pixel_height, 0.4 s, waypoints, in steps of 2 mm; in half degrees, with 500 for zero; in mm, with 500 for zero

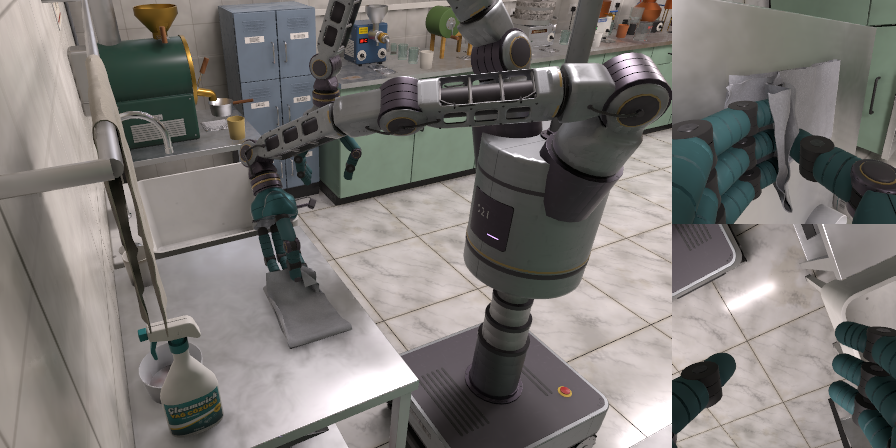R -31 680 1450, 0 100 0, -100 0 0, 106, tips 0 -68 232, 37 66 235, 0 66 234, -37 65 235. L -116 770 1023, 31 70 -65, 30 -72 -63, 0, tips 0 13 231, 37 -9 234, 0 -14 236, -37 -10 234. Camera 1695, 0 52 86, 100 0 0

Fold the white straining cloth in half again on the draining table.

R327172508500500500501t500500500i500500500m500500500r500500500 L292275456504501502500t500497499i500500500m500505498r500500500
